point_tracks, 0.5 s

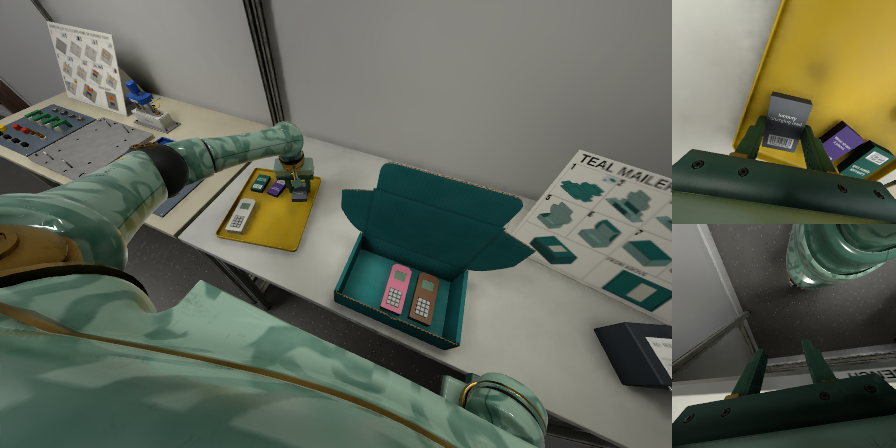R 253 361 470, 16 54 82, -90 -26 35, 50. L -121 -118 764, 1 46 89, -100 2 1, 48. Base. Head 24 55. Camera 1444, 0 -57 -82
0: (479.5, 406.3, 0.371)
1: (477.6, 408.9, 0.457)
2: (440.6, 390.7, 0.482)
10: (292.3, 162.4, 0.658)
11: (288.5, 187.7, 0.765)
12: (308.8, 187.3, 0.764)
base: (0.000, 0.000, 0.000)
head: (0.416, 0.961)

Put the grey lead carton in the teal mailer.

0: (479.5, 406.3, 0.371)
1: (477.6, 408.9, 0.457)
2: (440.5, 390.7, 0.482)
10: (290.1, 144.4, 0.593)
11: (287.7, 175.4, 0.698)
12: (306.7, 175.6, 0.697)
head: (0.414, 0.961)
